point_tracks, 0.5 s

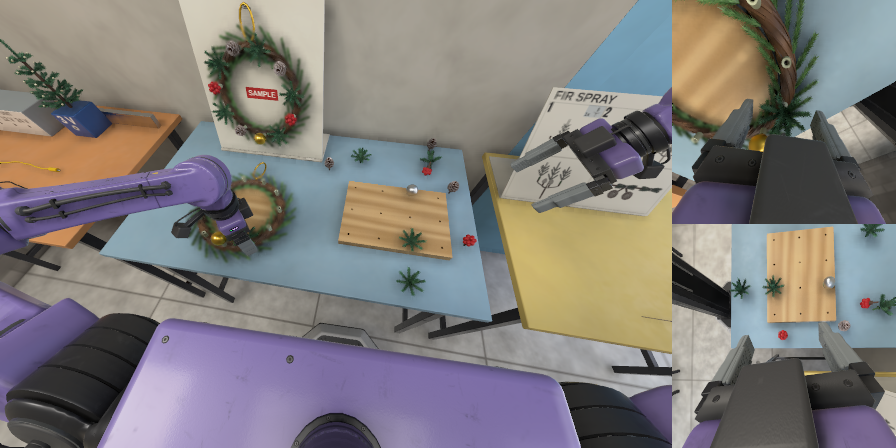R 381 -78 439, -57 41 71, 2 -86 52, 94. L -234 30 575, 0 52 86, 52 73 -44, 84. Base. Camera 571, 0 -52 -86
0: (619.8, 142.3, 0.354)
1: (542.8, 207.0, 0.409)
2: (517.9, 162.3, 0.468)
10: (223.5, 208.0, 0.472)
11: (250.8, 250.8, 0.552)
12: (237.0, 220.1, 0.598)
base: (0.000, 0.000, 0.000)

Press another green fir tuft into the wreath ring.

0: (619.7, 142.4, 0.354)
1: (542.8, 207.0, 0.410)
2: (517.9, 162.4, 0.468)
10: (218.2, 200.4, 0.449)
11: (247.4, 246.1, 0.529)
12: (233.4, 214.6, 0.575)
